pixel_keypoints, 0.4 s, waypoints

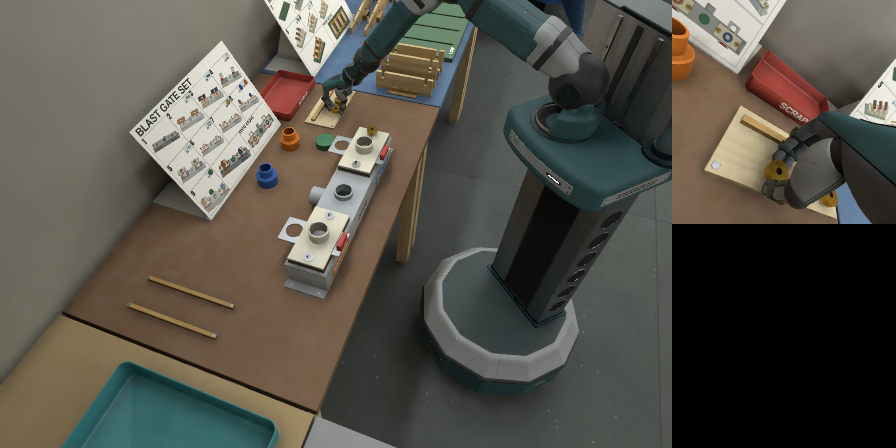R -1 -370 1534, 5 63 78, -79 -46 42, 23, tips 16 26 124, 23 65 125, 7 64 126. Base. Camera 1801, -4 -63 -78

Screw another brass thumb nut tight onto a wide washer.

R497274495502325497495320493t500508499i500496499m500495498 B500500500
